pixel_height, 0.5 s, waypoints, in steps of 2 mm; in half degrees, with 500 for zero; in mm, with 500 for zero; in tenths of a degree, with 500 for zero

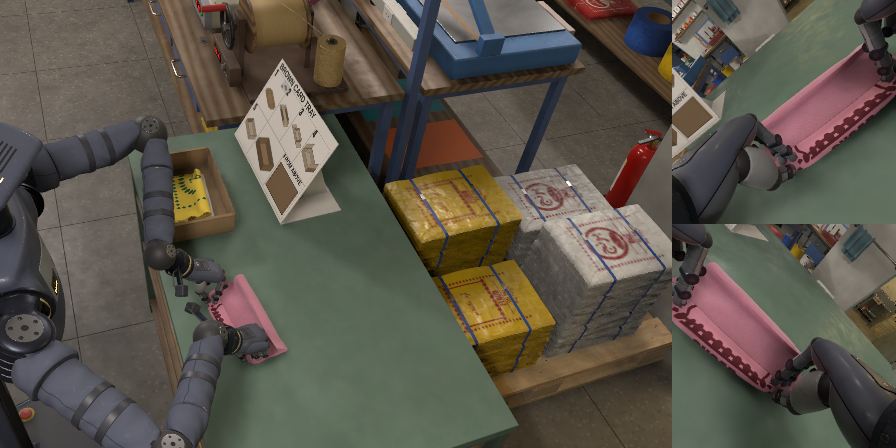R -56 1414 920, 2 100 4, 75 -5 66, 2, tips 14 34 125, 25 50 126, 6 52 126, -10 40 66, -21 39 60. L -160 1414 1079, 5 100 0, -91 5 -42, 2, tips 14 -35 125, 24 -50 126, 7 -54 125, -10 -40 66, -22 -39 59. Base. Camera 2270, 8 72 69, 99 -11 0

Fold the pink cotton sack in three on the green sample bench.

R247355425500500499498t502516495i497493497m499495497r500500497l501500497 L211298426499500501498t501489497i499505498m499506499r500500498l501500499 B500500500
